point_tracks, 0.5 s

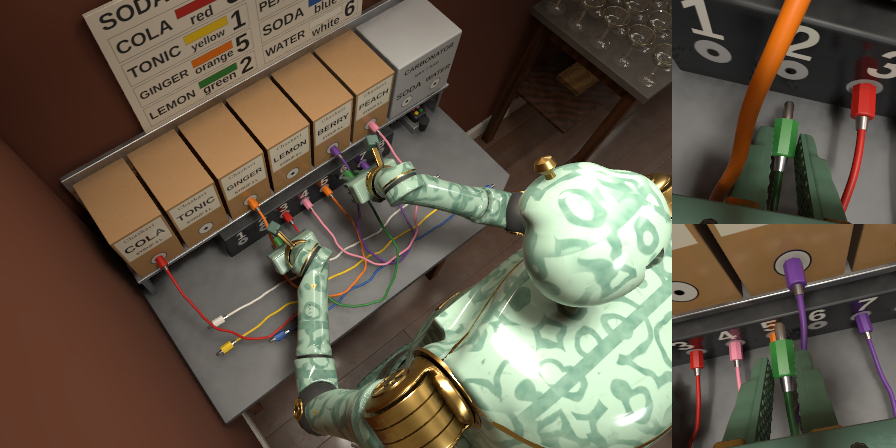R 39 -104 1177, -41 -14 90, 79 -54 28, 17. L -134 49 1254, -41 -13 90, 79 -54 28, 18. Base. Camera 1212, 2 -43 -90
0: (377.7, 180.6, 1.069)
1: (345.7, 181.5, 1.172)
2: (358.7, 172.9, 1.183)
10: (296.7, 252.5, 1.145)
11: (286.2, 239.1, 1.259)
12: (273.4, 247.7, 1.248)
base: (0.000, 0.000, 0.000)

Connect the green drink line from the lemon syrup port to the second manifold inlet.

0: (377.6, 180.5, 1.069)
1: (348.8, 179.5, 1.175)
2: (355.6, 174.9, 1.180)
10: (288.0, 247.1, 1.147)
11: (276.6, 235.6, 1.259)
12: (269.5, 239.9, 1.253)
